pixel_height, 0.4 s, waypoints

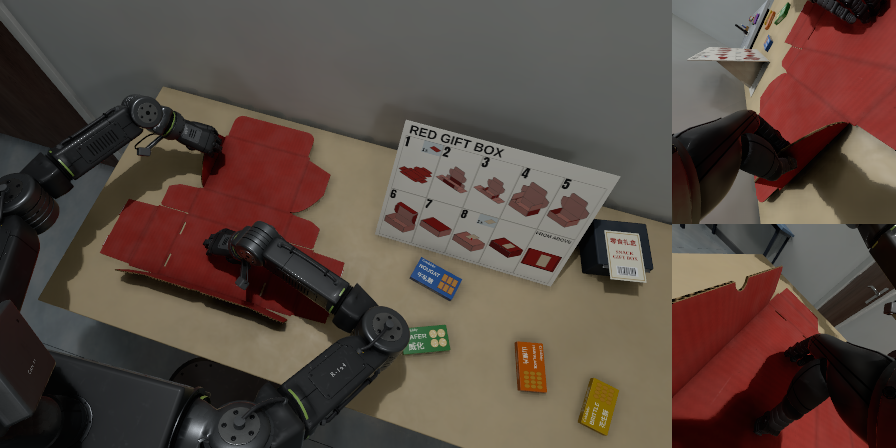R -252 1014 343, -3 100 2, -93 -3 36, 81, tips 13 -10 102, 17 89 104, 3 90 106, -10 90 102, -24 88 86. L -310 971 605, 8 96 26, -95 0 30, 0, tips 13 -31 104, 18 -41 105, 3 -41 105, -11 -41 103, -24 -40 92. Base. Camera 1027, 0 92 39, 100 0 0

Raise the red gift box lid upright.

R229260004498500498492t501505501i501500500m501490501r500500500l500500499 L204149089524500492500t502479491i499509495m500504498r501504498l500501500 B500501500
